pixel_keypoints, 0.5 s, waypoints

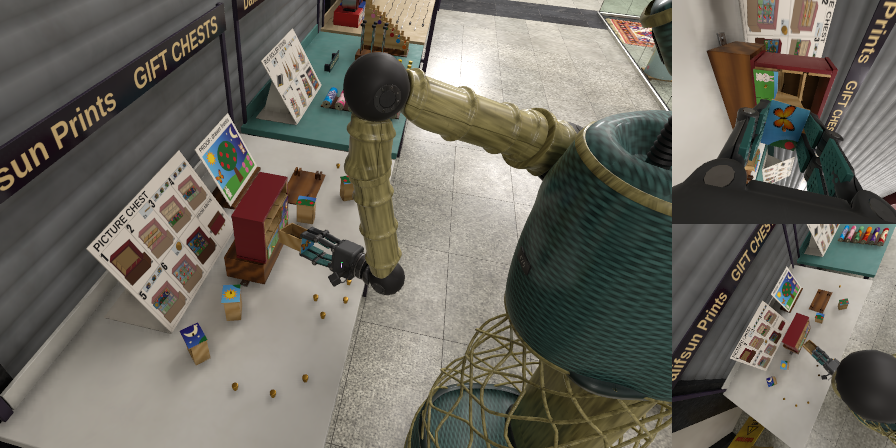R -67 51 1194, -83 -34 44, 9 -86 -50, 45. Base. Camera 987, 5 -75 -66

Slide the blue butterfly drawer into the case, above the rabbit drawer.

R516540529472536504473513501 B500500500
